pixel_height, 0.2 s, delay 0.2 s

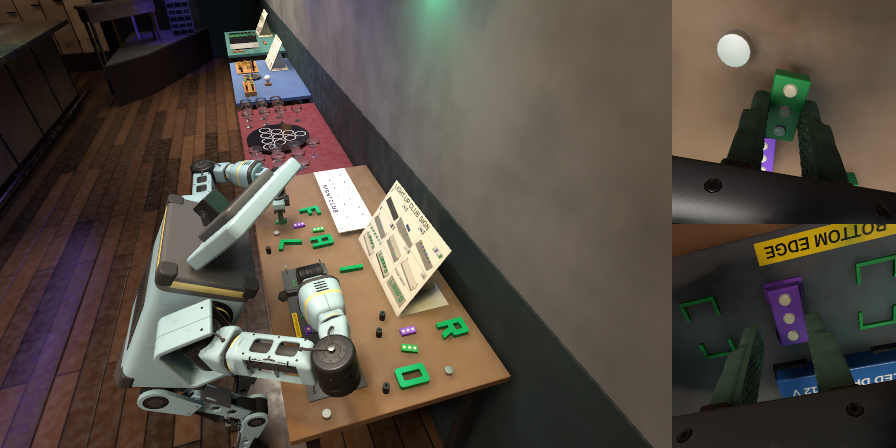R -90 966 715, -1 100 -1, -26 1 96, 33. L -257 971 1262, 0 100 0, -17 0 98, 23. Base. Camera 1018, -1 62 78, 100 2 0

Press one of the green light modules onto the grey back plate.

R314325069 L286230059500498498477 B500500500
